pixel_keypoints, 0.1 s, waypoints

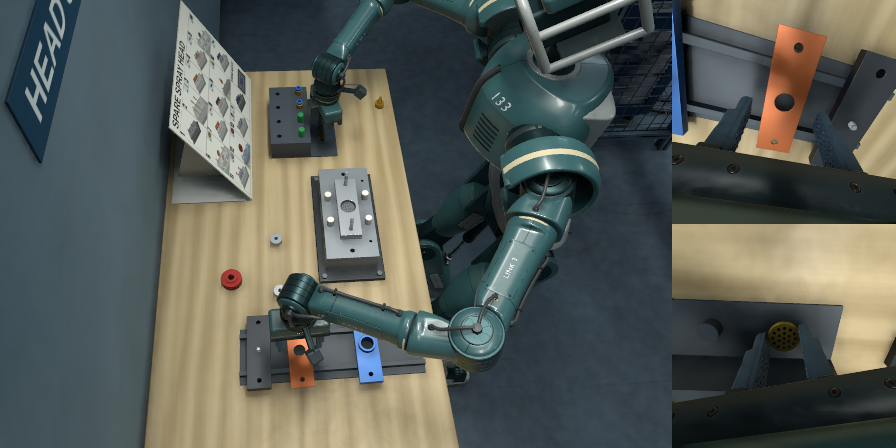R -30 -242 1548, -5 56 83, 35 79 -51, 32. L -72 238 1191, -4 56 83, -99 8 -11, 66. Base. Camera 1179, 5 -56 -83

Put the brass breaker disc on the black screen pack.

R491295474487344471490353481 B500500500
